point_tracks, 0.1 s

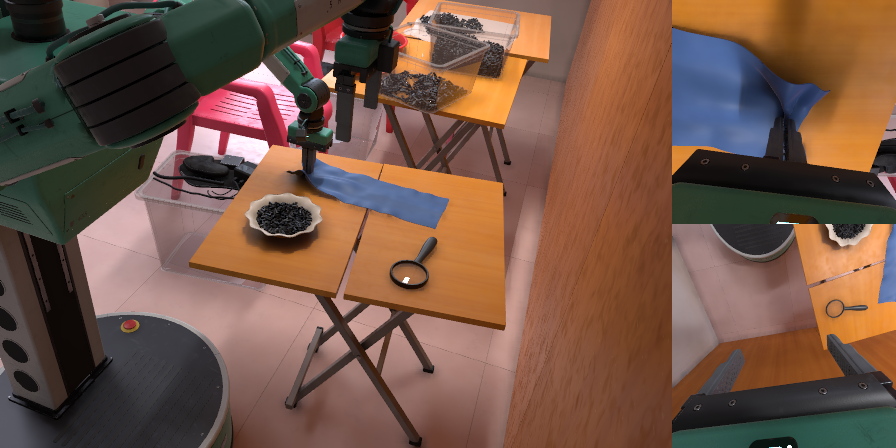R 32 -158 865, -6 81 58, 36 -53 77, 110. L -74 -150 1601, -8 81 58, -91 -29 29, 3. Camera 1453, 6 -81 -58
0: (364.8, 32.0, 0.795)
1: (341.4, 132.7, 0.815)
2: (371.0, 98.1, 0.915)
10: (309.5, 126.8, 1.532)
11: (303.4, 166.0, 1.605)
12: (311.1, 168.3, 1.598)

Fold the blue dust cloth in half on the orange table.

0: (364.7, 32.0, 0.795)
1: (341.3, 132.8, 0.815)
2: (370.9, 98.1, 0.915)
10: (309.9, 124.3, 1.527)
11: (303.3, 163.6, 1.600)
12: (312.0, 166.1, 1.593)
